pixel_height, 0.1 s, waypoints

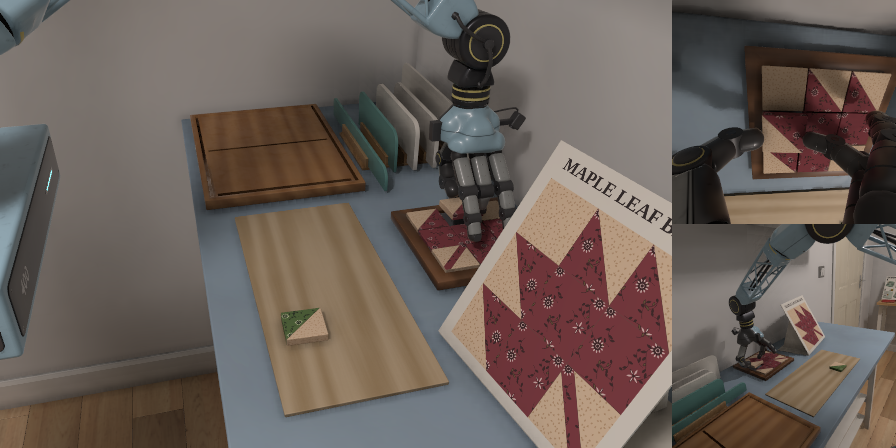R 221 552 947, 3 100 -9, 26 -9 -96, 47, tips 0 -37 159, 30 110 168, 0 34 162, -30 111 167. Camera 598, 0 53 85, 100 -1 0

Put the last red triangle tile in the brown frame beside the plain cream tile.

R460203045500499501499t500500502i500501500m500499500r500501500
